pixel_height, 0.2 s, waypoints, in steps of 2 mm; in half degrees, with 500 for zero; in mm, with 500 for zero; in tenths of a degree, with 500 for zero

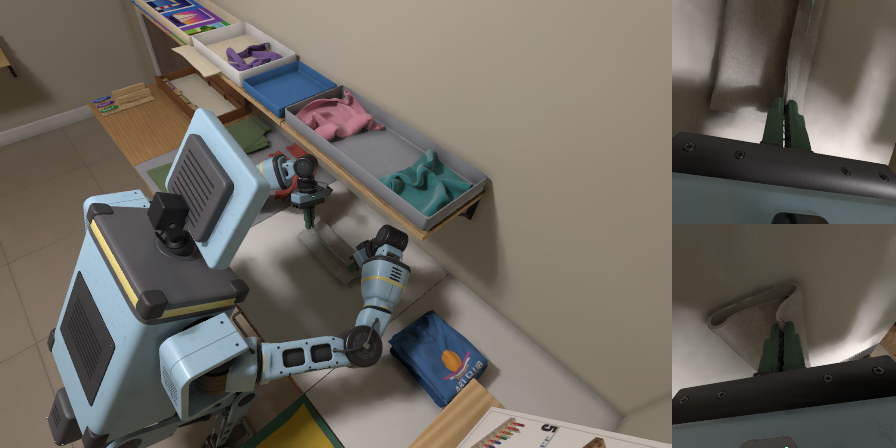R 88 1016 704, -47 87 14, -73 -29 -61, 3. L -58 1016 882, 6 87 -48, -73 -29 -62, 4. Base. Camera 1831, 3 75 66, 100 -3 0

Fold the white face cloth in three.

R352268403496500505497 L310225402496500505497 B500500500
